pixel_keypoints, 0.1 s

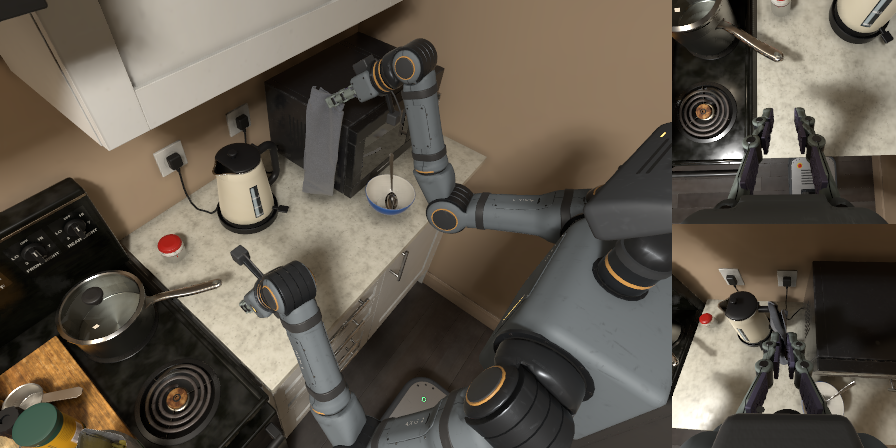R -1 -285 888, -63 5 77, 61 -57 54, 7. L -167 151 791, -42 24 87, 65 -60 48, 28. Camera 1816, 4 -63 -78

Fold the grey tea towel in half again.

R539286465495324455499319455 L434601500
